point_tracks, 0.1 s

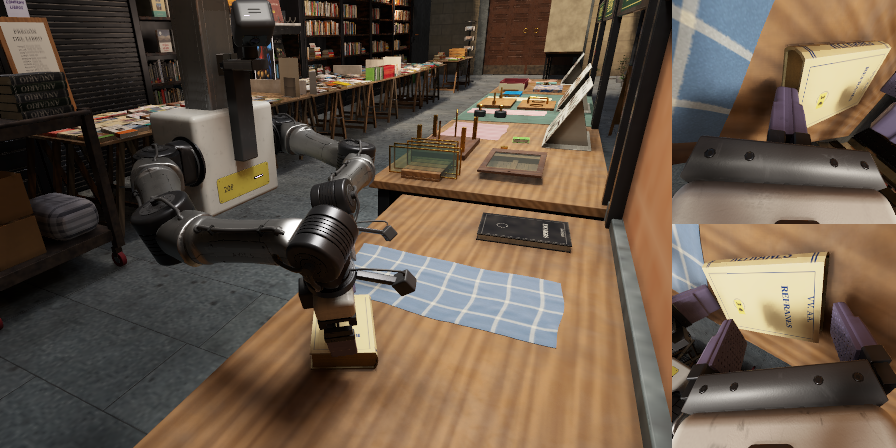R 8 144 657, 14 69 71, 6 71 -70, 94. L 17 121 814, 12 98 -15, -12 -14 -98, 0. Camera 472, -3 -92 -40
0: (328.3, 268.6, 0.572)
1: (337.5, 286.5, 0.697)
2: (342.7, 350.7, 0.617)
10: (335.9, 224.6, 0.832)
11: (343.2, 286.6, 0.804)
12: (344.3, 286.5, 0.823)

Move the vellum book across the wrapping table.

0: (327.9, 272.4, 0.575)
1: (337.5, 288.9, 0.701)
2: (341.9, 353.4, 0.621)
10: (336.0, 226.0, 0.833)
11: (343.3, 288.0, 0.805)
12: (344.3, 287.8, 0.825)
